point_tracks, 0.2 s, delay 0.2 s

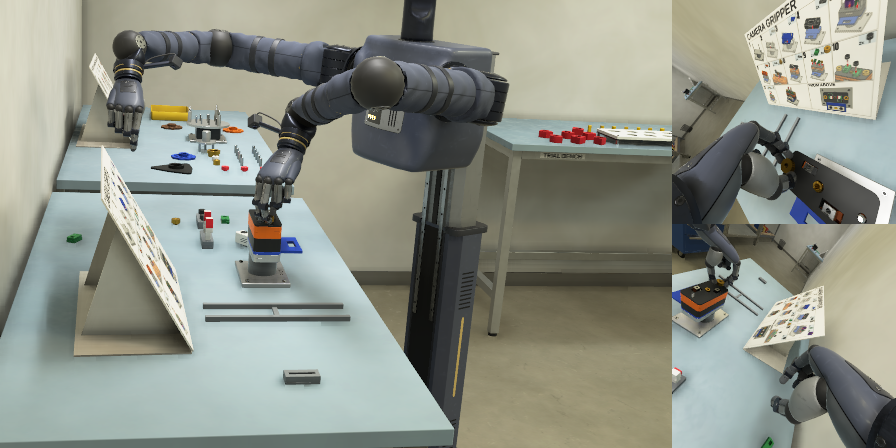R -437 -175 2027, -8 96 26, 18 27 -95, 10, tips 16 29 125, 15 65 125, 7 44 74, -10 40 66, -21 39 60. L -135 -18 1888, -7 96 26, 38 -21 90, 17, tips 15 -30 124, 24 -62 126, 7 -63 125, -10 -40 66, -21 -39 60. Base. Camera 1490, 8 -96 -27
0: (133.5, 86.6, 1.995)
1: (132.7, 140.8, 2.041)
2: (132.3, 143.5, 2.013)
3: (0.016, 0.029, 0.125)
4: (0.015, 0.065, 0.125)
5: (0.007, 0.044, 0.074)
6: (-0.010, 0.040, 0.066)
7: (-0.021, 0.039, 0.060)
10: (271.1, 155.5, 1.857)
11: (271.8, 212.1, 1.905)
12: (263.6, 215.9, 1.871)
13: (0.015, -0.030, 0.124)
14: (0.024, -0.062, 0.126)
15: (0.007, -0.063, 0.125)
16: (-0.010, -0.040, 0.066)
17: (-0.021, -0.039, 0.060)
base: (0.000, 0.000, 0.000)

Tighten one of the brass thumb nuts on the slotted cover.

0: (133.7, 86.6, 1.995)
1: (132.8, 140.8, 2.041)
2: (132.5, 143.5, 2.013)
4: (0.015, 0.064, 0.125)
6: (-0.010, 0.040, 0.065)
10: (271.4, 155.5, 1.857)
11: (272.1, 213.5, 1.894)
12: (263.8, 214.5, 1.882)
13: (0.016, -0.042, 0.121)
14: (0.023, -0.057, 0.124)
15: (0.006, -0.057, 0.123)
16: (-0.010, -0.040, 0.063)
17: (-0.021, -0.039, 0.057)
